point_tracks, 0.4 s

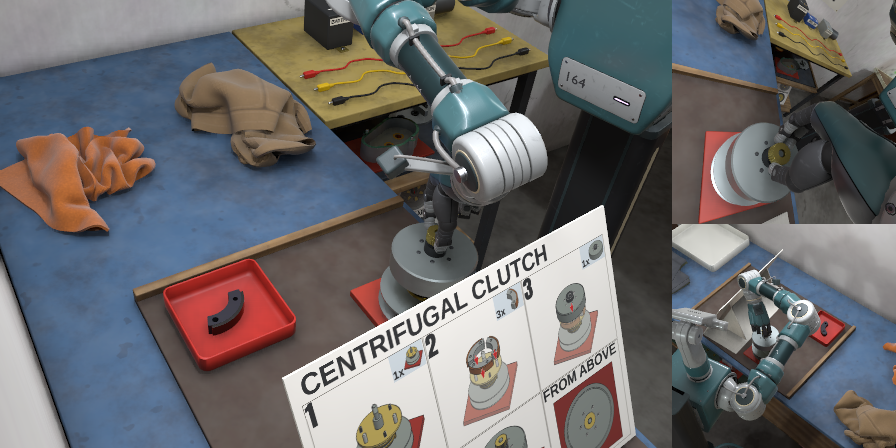R 132 11 878, -6 75 66, 0 -66 75, 24, tips 15 27 124, 24 67 126, 6 66 125, -10 40 66, -21 39 60. Base. Camera 743, 6 -75 -66
0: (454.6, 155.3, 0.799)
1: (439.8, 243.3, 0.862)
2: (435.9, 220.3, 0.895)
3: (0.015, 0.027, 0.124)
4: (0.024, 0.067, 0.126)
5: (0.006, 0.066, 0.125)
6: (-0.010, 0.040, 0.066)
7: (-0.021, 0.039, 0.060)
base: (0.000, 0.000, 0.000)

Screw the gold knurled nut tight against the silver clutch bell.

0: (454.0, 155.9, 0.800)
1: (430.0, 235.9, 0.873)
2: (445.0, 228.2, 0.886)
3: (0.016, 0.043, 0.120)
4: (0.023, 0.057, 0.122)
5: (0.006, 0.059, 0.122)
6: (-0.010, 0.040, 0.060)
7: (-0.020, 0.039, 0.054)
